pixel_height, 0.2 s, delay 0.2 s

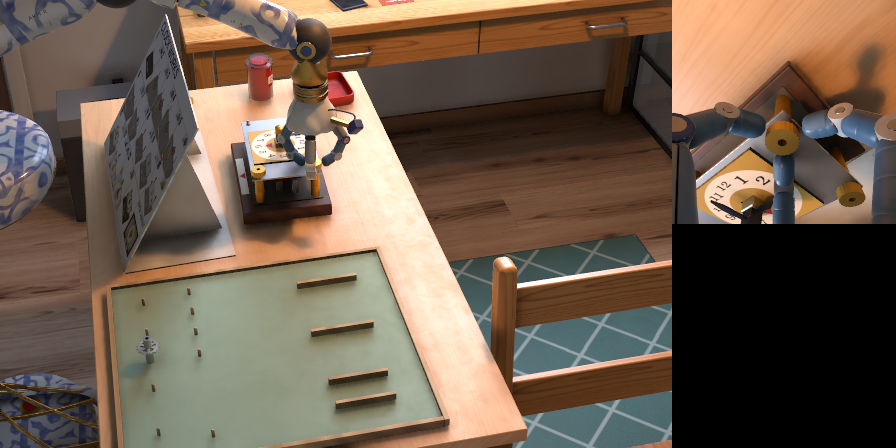R -58 1097 1654, 0 100 0, -89 0 -45, 33, tips 0 -25 132, 21 12 132, -21 12 132. Base. Camera 1183, -1 59 80, 100 2 0

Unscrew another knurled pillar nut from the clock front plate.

R313167086500513500497t500503500i498499500m502499500
